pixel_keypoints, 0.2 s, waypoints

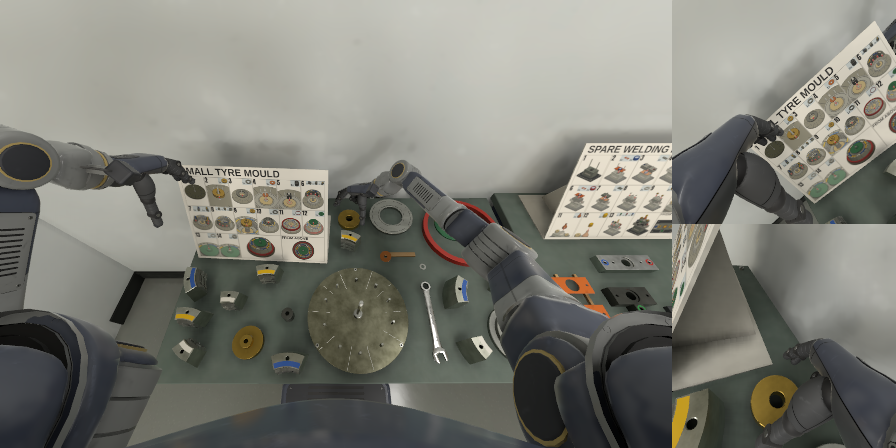R 46 -41 812, -26 75 61, -71 -58 40, 96, tips 15 -12 123, 23 106 124, 6 106 125, -10 41 66, -21 39 60. L -342 -53 497, 0 56 83, -17 82 -55, 96, tips 15 12 123, 21 -106 124, 4 -106 125, -13 -107 122, -28 -104 102. Base. Head 0 56. Camera 705, 0 -56 -83

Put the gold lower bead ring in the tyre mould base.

R524437499525495500500467500t500500500i500500500m500500500r500500500l500500500 L298393499322494499352432499 B500500500
